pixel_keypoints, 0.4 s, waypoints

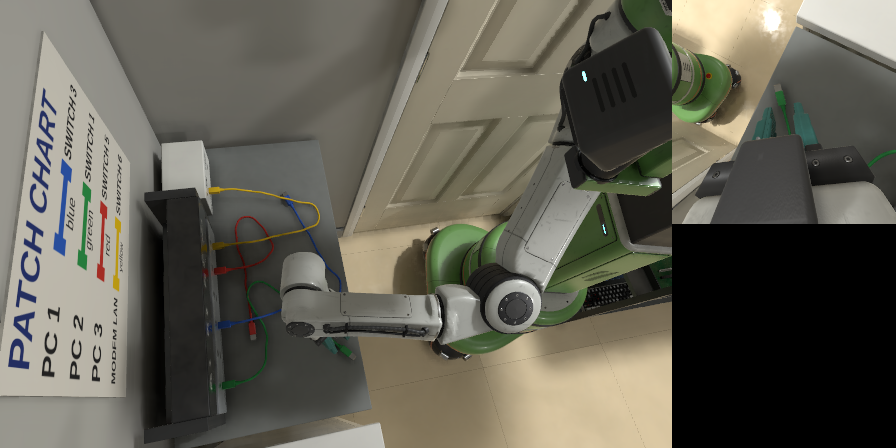R 2 246 839, 26 68 69, -67 64 -37, 29. Base. Camera 919, 12 -40 -91

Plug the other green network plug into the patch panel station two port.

R486630500510658502496685501 B500500500
